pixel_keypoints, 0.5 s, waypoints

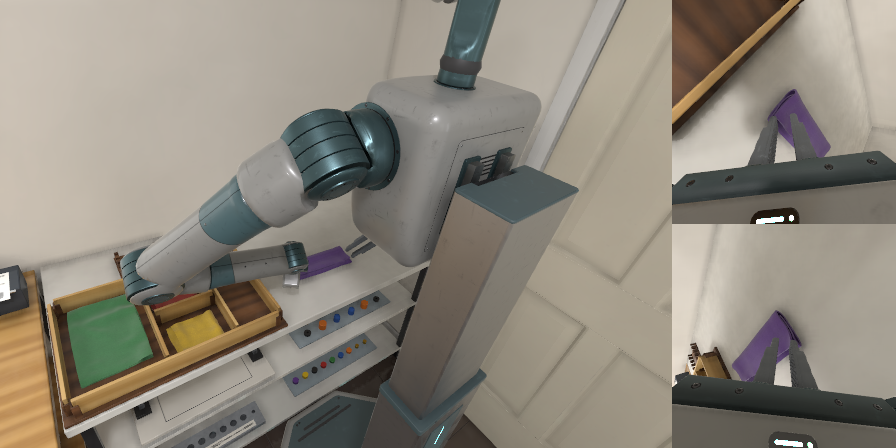R 57 97 1322, -68 48 56, 67 72 20, 19. L -141 155 1197, -11 26 96, 5 -96 27, 23. Base. Camera 855, 12 -82 -56

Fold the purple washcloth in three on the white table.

R544516463519536477527547474 L464558468460567466460582465
